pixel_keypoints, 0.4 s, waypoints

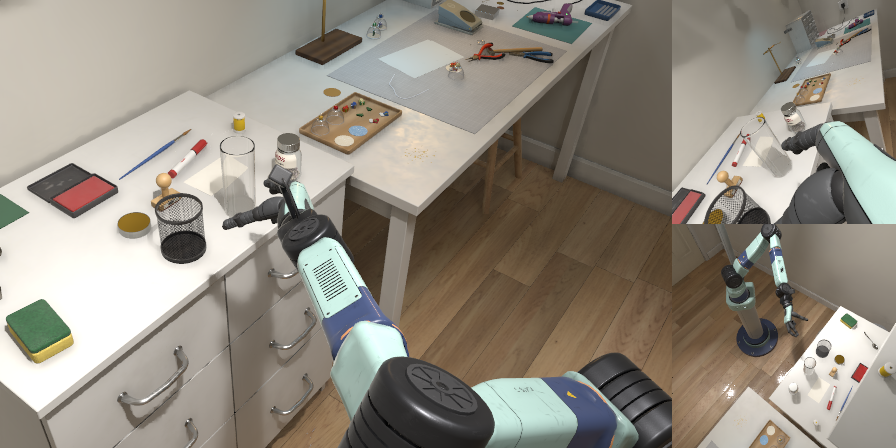R -132 -31 1100, -78 3 62, 52 -53 67, 96, tips 15 -12 123, 23 101 126, 7 106 125, -10 40 66, -22 39 59. Camera 1662, 5 -77 -64

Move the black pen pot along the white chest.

done
